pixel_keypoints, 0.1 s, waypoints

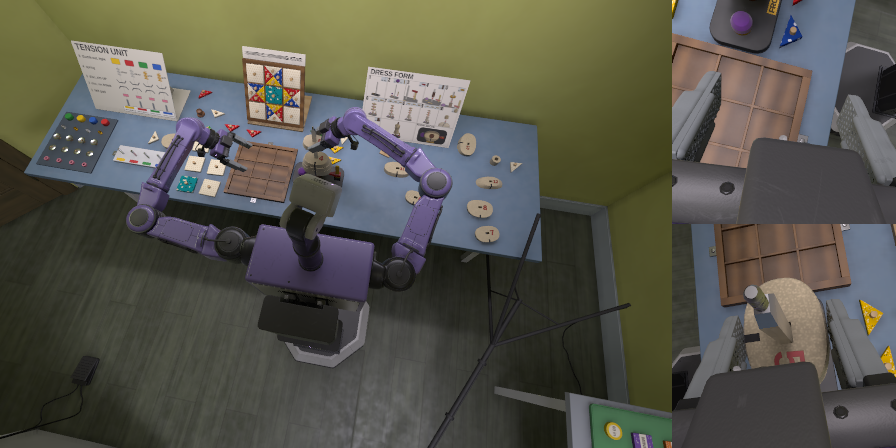R -81 -309 1250, -69 14 71, 18 -92 35, 63. L -341 -252 1260, 71 31 64, -9 93 -35, 92. Base. Camera 1331, -1 -36 -93

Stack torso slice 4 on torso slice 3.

R500383573477407570481385566 L379377500406418500412380500 B500500500
